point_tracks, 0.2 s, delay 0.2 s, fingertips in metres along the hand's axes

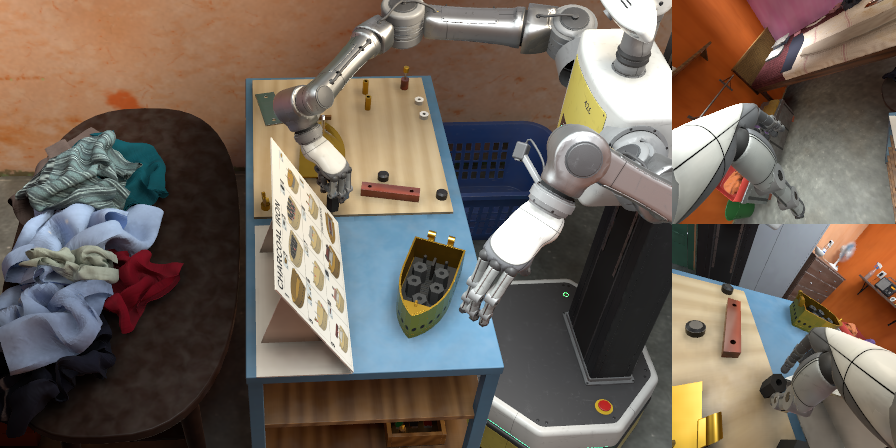R -7 -72 2032, -4 70 71, 74 49 -45, 21, tips 14 25 134, 16 76 135, 7 47 80, -11 43 71. L 238 93 1302, -3 71 71, 72 -48 51, 104, tips 9 10 133, 25 -112 135, 7 -113 135, -11 -113 131. Base. Camera 1446, 3 -71 -71
0: (333.8, 152.2, 1.947)
1: (325.6, 187.5, 2.041)
2: (338.6, 195.9, 2.023)
3 thumb: (0.014, 0.025, 0.134)
4 index: (0.016, 0.076, 0.135)
5 middle: (0.007, 0.047, 0.080)
6 ring: (-0.011, 0.043, 0.071)
10: (509.3, 229.0, 1.217)
11: (520.9, 264.8, 1.334)
12: (468.8, 307.7, 1.271)
13 thumb: (0.009, 0.010, 0.133)
14 index: (0.025, -0.112, 0.135)
15 middle: (0.007, -0.113, 0.135)
16 ring: (-0.011, -0.113, 0.131)
base: (0.000, 0.000, 0.000)

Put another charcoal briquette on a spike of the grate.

0: (333.6, 155.0, 1.952)
1: (325.3, 190.2, 2.046)
2: (338.3, 198.6, 2.027)
3 thumb: (0.015, 0.025, 0.134)
10: (509.3, 228.9, 1.218)
11: (520.9, 264.7, 1.334)
12: (468.8, 307.6, 1.271)
